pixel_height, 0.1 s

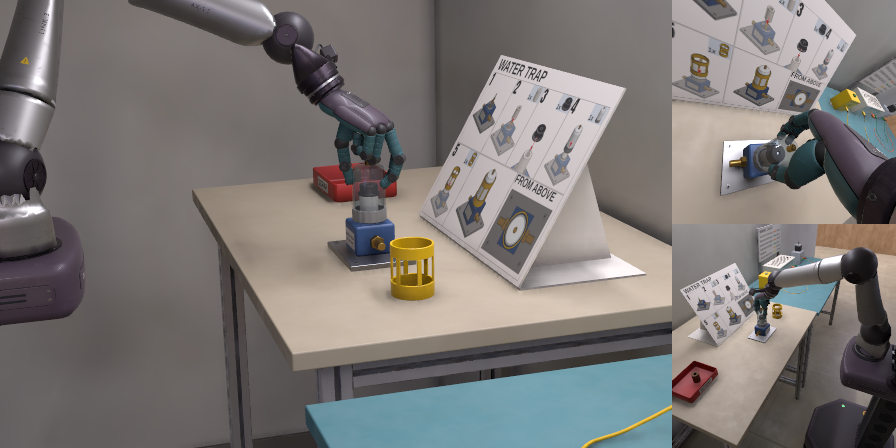R 36 372 1628, 0 100 1, 95 0 -31, 41, tips 16 17 124, 25 73 125, 6 73 125, -10 43 56, -22 42 51. Base. Camera 494, -1 26 96, 100 3 0

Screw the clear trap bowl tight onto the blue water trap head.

R368176122499536500485t503538488i497480494m499479492r500500500l500500500 B500500500
